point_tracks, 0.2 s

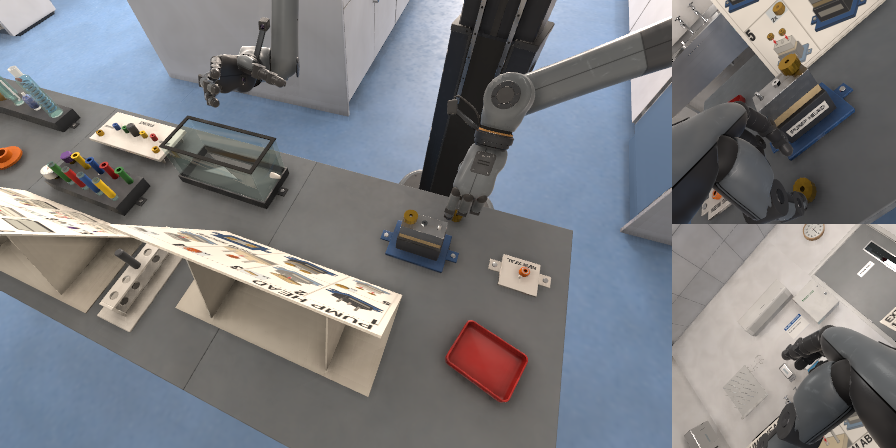R -153 -248 575, 57 56 -60, -80 22 -56, 96, tips 17 -13 122, 29 106 123, 6 107 125, -18 107 121. L 254 -39 688, 9 53 84, 43 -79 45, 26, tips 17 -17 124, 26 -75 125, 6 -44 75, -13 -40 66. Base. Camera 1420, -8 -53 -85
0: (221.6, 61.9, 0.647)
1: (277.0, 80.9, 0.607)
2: (213.5, 79.7, 0.543)
3: (0.017, -0.013, 0.122)
4: (0.029, 0.106, 0.123)
5: (0.006, 0.107, 0.125)
6: (-0.018, 0.107, 0.121)
10: (472.1, 165.2, 0.587)
11: (460.0, 196.0, 0.698)
12: (454.2, 212.7, 0.678)
13: (0.017, -0.017, 0.124)
14: (0.026, -0.075, 0.125)
15: (0.006, -0.044, 0.075)
16: (-0.013, -0.040, 0.066)
base: (0.000, 0.000, 0.000)

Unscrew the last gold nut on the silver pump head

0: (221.4, 62.1, 0.647)
1: (276.8, 81.1, 0.607)
2: (213.3, 80.0, 0.543)
10: (470.5, 156.0, 0.557)
11: (460.1, 190.1, 0.668)
12: (450.1, 206.0, 0.650)
15: (0.006, -0.044, 0.074)
